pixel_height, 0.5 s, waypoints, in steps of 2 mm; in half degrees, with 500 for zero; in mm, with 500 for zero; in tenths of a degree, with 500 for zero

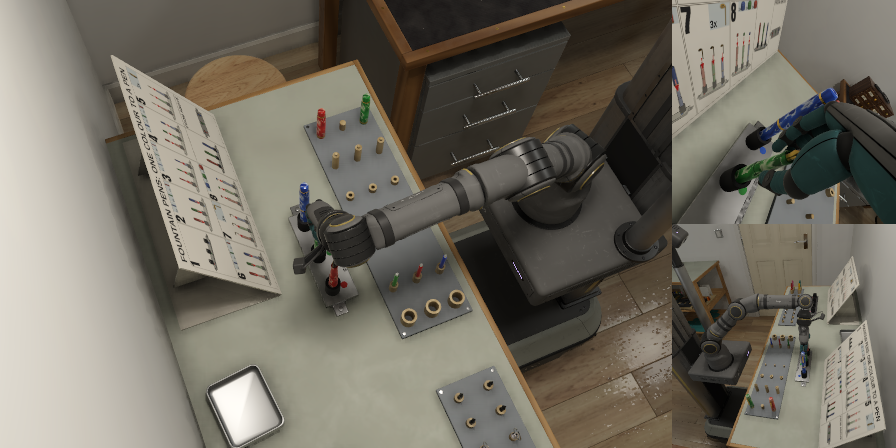R 7 1183 542, 0 100 0, -31 0 95, 22, tips 13 22 105, 18 57 105, 3 57 106. Base. Camera 2148, 3 90 43, 100 -3 0

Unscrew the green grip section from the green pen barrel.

R318234482500500500487t499507500i500494500m500493500 B500500500
